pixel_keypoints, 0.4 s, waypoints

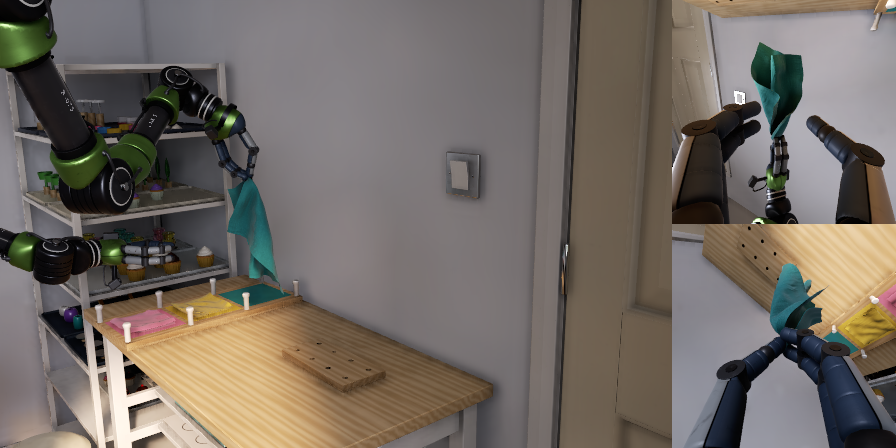R -200 -116 1478, 38 89 26, -91 32 25, 0, tips 0 -6 146, 12 5 147, -12 5 148. L -376 57 1478, 98 -3 21, -21 -20 96, 50, tips 0 34 146, 12 -33 147, -12 -34 147. Base. Camera 1383, -3 -98 -21

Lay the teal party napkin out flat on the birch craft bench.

R387346500t500516492i500489495m500485493 L287530495343522494344531500t500497500i500504500m500503500 B500500500
